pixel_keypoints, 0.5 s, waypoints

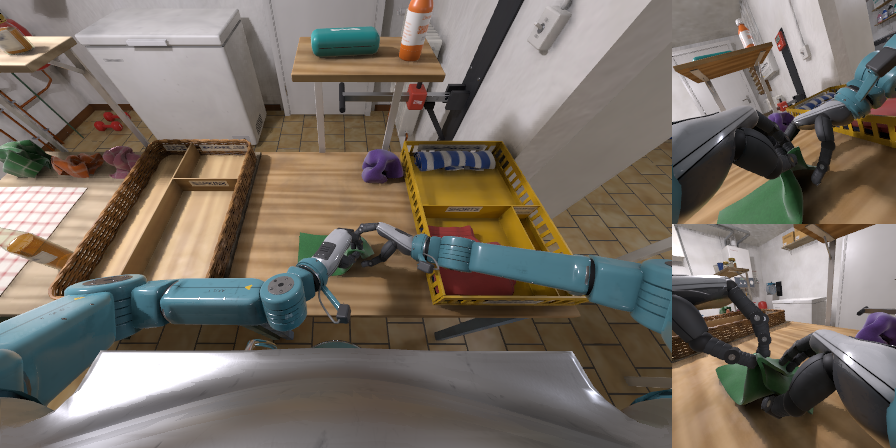R 63 69 585, -74 50 44, -38 -86 34, 54, tips 15 12 124, 21 81 125, 4 81 126. L 47 65 531, 49 21 85, -20 97 -12, 2, tips 17 -40 123, 21 -58 125, 4 -56 124. Base. Head 0 57. Camera 581, 0 -54 -84

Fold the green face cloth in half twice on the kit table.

R563505500528554503518522497t500505500i500496500m500497500 L493529500518544501520534499t500495498i500506498m500501499 B500500500
